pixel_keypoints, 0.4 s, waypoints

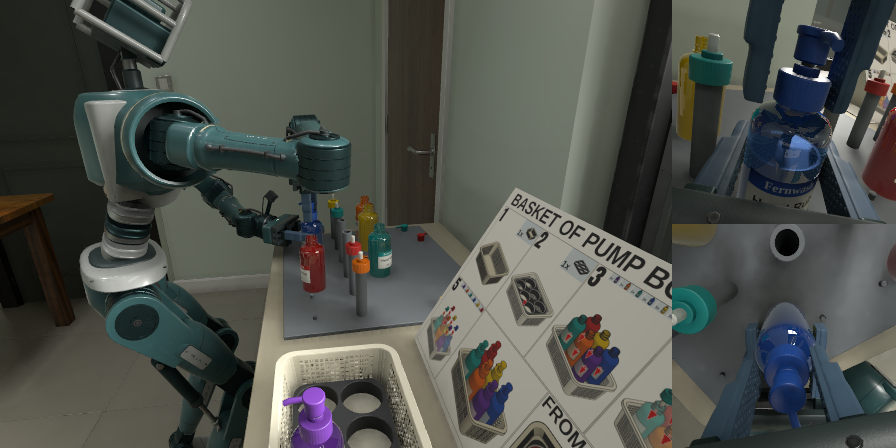R -64 -25 954, 4 94 34, -19 34 -92, 42. L -56 23 966, 91 11 -40, -42 32 -85, 52. Base. Camera 1241, -4 -94 -34

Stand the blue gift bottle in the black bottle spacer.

R471413497475482477473487517 L438504500471519504483506496
